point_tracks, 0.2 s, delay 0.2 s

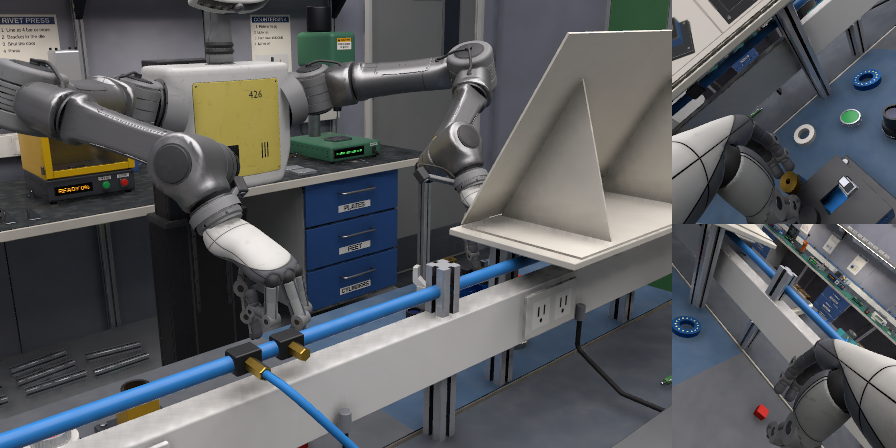R -79 135 839, 2 96 28, 84 13 -53, 32, tips 15 26 134, 26 75 136, 7 75 136, -11 43 71. L 267 80 1212, 1 96 28, -51 -24 83, 28, tips 15 -29 134, 26 -73 136, 7 -73 135, -11 -43 71. Camera 501, -2 -96 -27
0: (266.9, 239.1, 0.806)
1: (255.0, 326.6, 0.853)
2: (288.2, 335.8, 0.825)
3: (0.015, 0.026, 0.134)
4: (0.026, 0.075, 0.136)
5: (0.007, 0.075, 0.136)
6: (-0.011, 0.043, 0.071)
10: (487.4, 203.0, 1.178)
11: (474.7, 263.7, 1.231)
12: (493.2, 271.5, 1.192)
13: (0.015, -0.029, 0.134)
14: (0.026, -0.073, 0.136)
15: (0.007, -0.073, 0.135)
16: (-0.011, -0.043, 0.071)

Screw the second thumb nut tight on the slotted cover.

0: (265.6, 240.4, 0.806)
1: (253.8, 327.8, 0.853)
2: (287.2, 337.1, 0.825)
10: (485.1, 203.6, 1.177)
11: (468.4, 268.0, 1.213)
12: (496.0, 268.5, 1.208)
13: (0.015, -0.028, 0.134)
16: (-0.011, -0.044, 0.071)
